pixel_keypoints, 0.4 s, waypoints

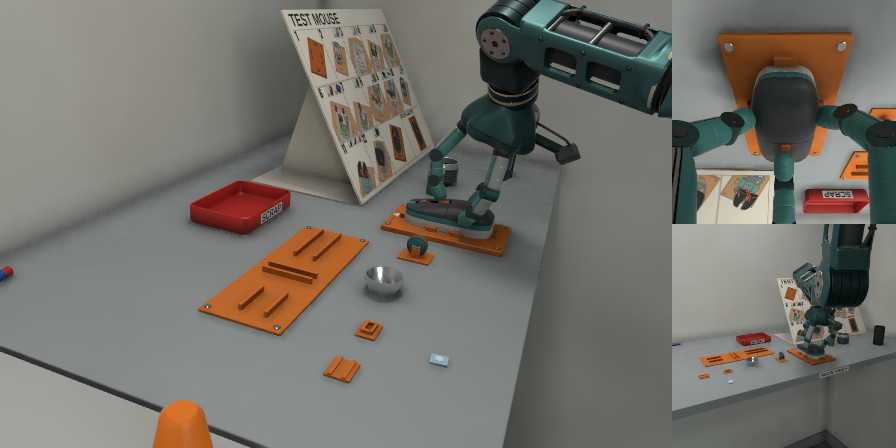R 168 -33 806, -35 81 46, -76 4 -65, 50, tips 0 -36 152, 33 19 153, -22 13 152. Base. Camera 307, 8 -92 -38

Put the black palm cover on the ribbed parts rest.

R658344503634463494608466507t500505500i492496498m500500500 B500500500
